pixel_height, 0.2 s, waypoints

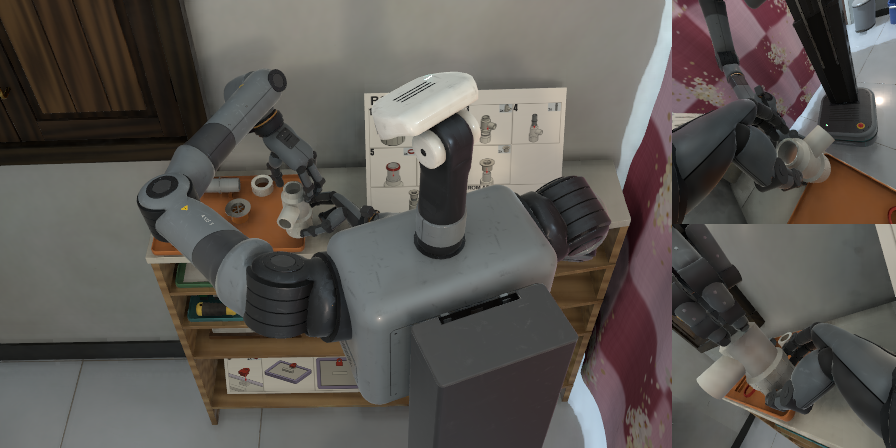R -138 1264 1115, -94 30 -13, -14 -1 99, 51, tips 18 12 124, 27 80 125, 6 78 125, -14 42 57. L -150 1161 1113, -2 100 -2, -86 0 51, 56, tips 17 -10 123, 27 -83 125, 6 -82 124, -13 -41 64. Base. Camera 1325, -4 75 66, 100 6 0

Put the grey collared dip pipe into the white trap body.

R304219061500500500485t505538490i499482497m499482495r500499500 L294185168500499500499t500500500i500500500m500500500r500501501 B500500500
